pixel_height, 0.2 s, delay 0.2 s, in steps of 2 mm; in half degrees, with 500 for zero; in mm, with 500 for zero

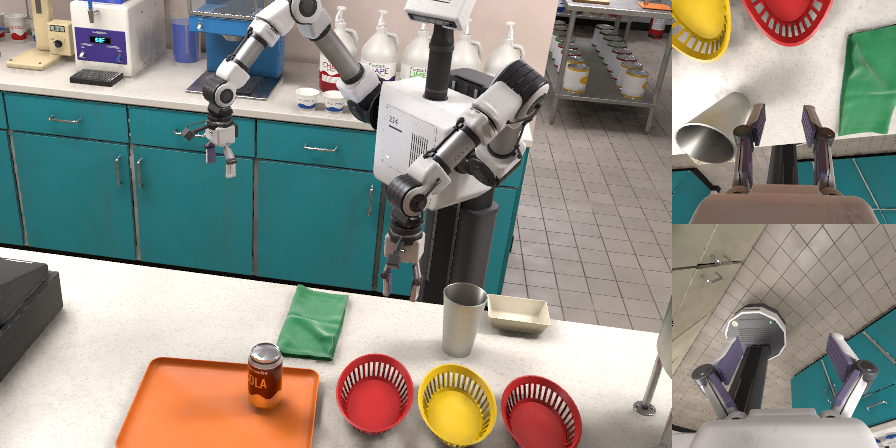R -260 853 1880, 0 100 0, -59 0 80, 96. L 186 859 1336, 3 100 -2, -94 4 35, 45. Camera 1904, 3 47 88, 100 -6 0

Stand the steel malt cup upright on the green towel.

R220169525500500500500 L436275532499505494500
